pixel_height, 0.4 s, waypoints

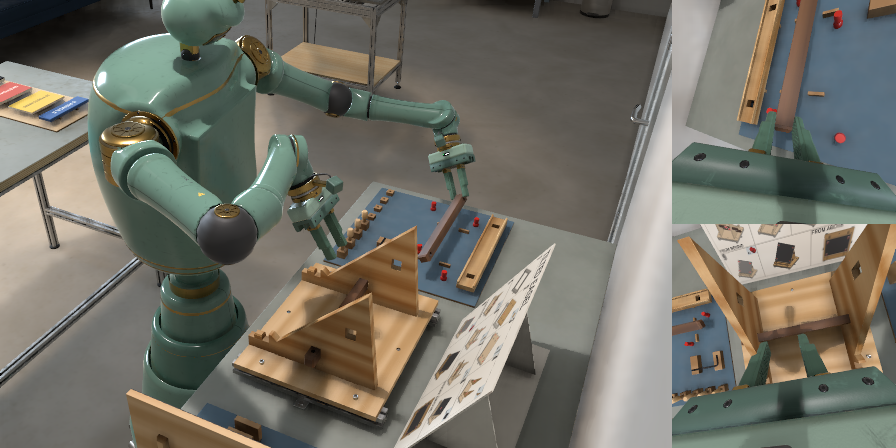R 18 825 1124, 45 87 -21, -42 0 -91, 40. L 346 966 1563, 21 73 -65, -76 54 36, 24. Base. Camera 1037, 1 56 83, 100 -2 0

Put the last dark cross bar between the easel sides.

L452184118477501452476 B500500500
